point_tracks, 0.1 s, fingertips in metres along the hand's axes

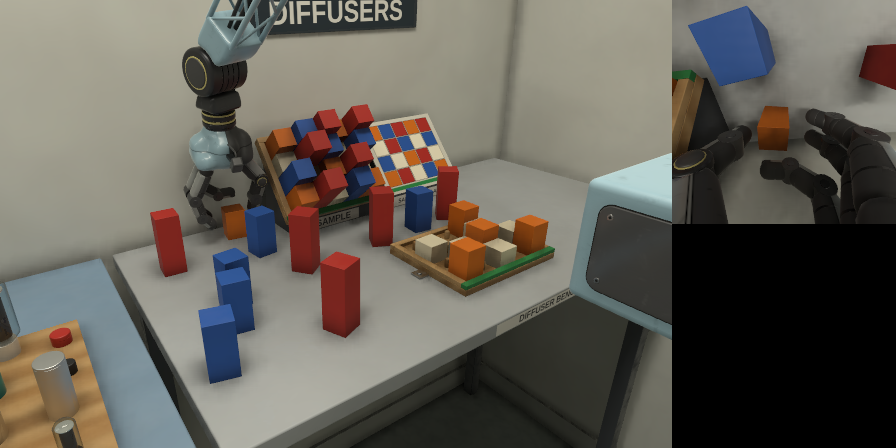R -221 -32 990, -6 84 54, -90 19 -38, 71, tips 0 -56 176, 30 37 178, 0 38 178, -30 -17 149. Base. Camera 1286, -2 -92 -40
0: (220.7, 152.2, 0.925)
1: (247.0, 203.1, 1.008)
2: (202.0, 211.1, 0.973)
3 thumb: (0.000, -0.056, 0.176)
4 index: (0.030, 0.037, 0.178)
5 middle: (0.000, 0.038, 0.178)
6 ring: (-0.030, -0.017, 0.149)
base: (0.000, 0.000, 0.000)

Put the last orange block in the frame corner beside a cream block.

0: (220.8, 153.4, 0.926)
1: (247.0, 204.2, 1.009)
2: (202.0, 212.1, 0.974)
4 index: (0.030, 0.036, 0.178)
6 ring: (-0.030, -0.018, 0.149)
